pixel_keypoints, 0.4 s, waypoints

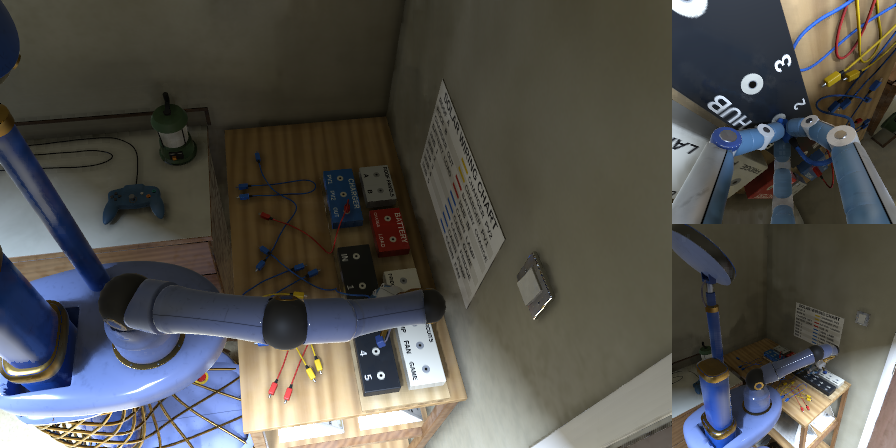R 86 200 1374, -42 12 90, -53 -84 -14, 6, tips 0 -8 144, 12 5 144, -11 4 144. Base. Camera 2098, 4 -56 -83

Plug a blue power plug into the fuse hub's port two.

R557622507536630507530613506t500500500i472495482m528496482 B500500500
